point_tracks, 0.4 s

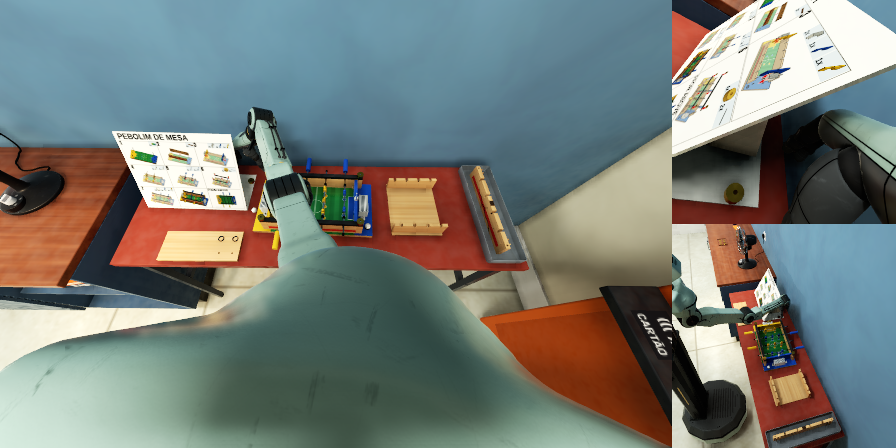R -359 -257 942, 0 47 88, -90 -39 21, 115, tips 20 -12 148, 30 125 149, 8 125 150, -13 48 80. Base. Head 10 62. Camera 807, 0 -47 -88
0: (238.8, 138.9, 0.836)
1: (263.0, 167.2, 0.928)
2: (236.6, 156.6, 0.955)
3: (0.020, -0.012, 0.148)
4: (0.030, 0.125, 0.149)
5: (0.008, 0.125, 0.150)
6: (-0.013, 0.048, 0.080)
base: (0.000, 0.000, 0.000)
head: (0.173, 1.083)

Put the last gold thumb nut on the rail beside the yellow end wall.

0: (239.9, 143.9, 0.852)
1: (260.7, 170.0, 0.947)
2: (240.4, 161.8, 0.969)
3: (0.019, 0.007, 0.149)
4: (0.030, 0.108, 0.150)
5: (0.008, 0.109, 0.150)
head: (0.174, 1.083)
